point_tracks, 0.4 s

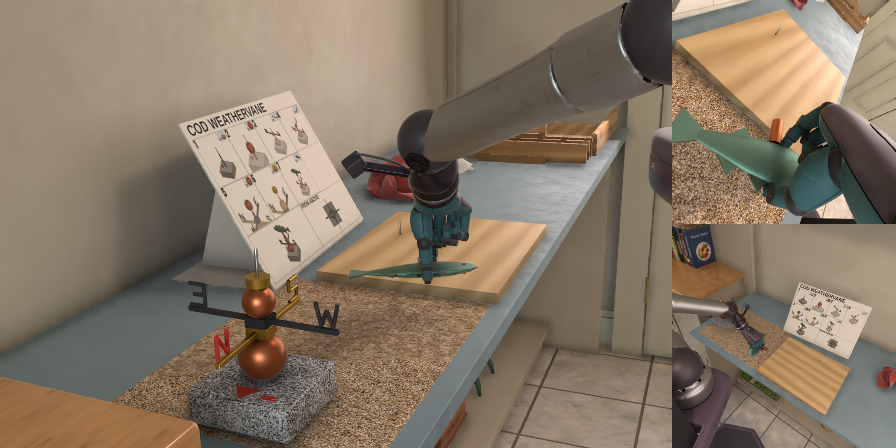R 135 60 1146, 4 95 31, 24 -31 92, 27, tips 15 17 124, 15 74 125, 6 44 66, -10 40 58, -21 40 53. Base. Camera 1257, -3 -96 -28
0: (428.5, 183.9, 1.109)
1: (426.9, 270.8, 1.124)
2: (431.4, 259.1, 1.168)
3: (0.015, 0.017, 0.124)
4: (0.015, 0.074, 0.125)
5: (0.006, 0.044, 0.066)
6: (-0.010, 0.040, 0.058)
7: (-0.021, 0.040, 0.053)
base: (0.000, 0.000, 0.000)

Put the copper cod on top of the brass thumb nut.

0: (428.6, 176.0, 1.105)
1: (427.8, 261.4, 1.128)
2: (430.9, 253.6, 1.157)
3: (0.017, 0.045, 0.117)
4: (0.019, 0.045, 0.116)
5: (0.006, 0.045, 0.062)
6: (-0.010, 0.042, 0.057)
7: (-0.021, 0.041, 0.051)
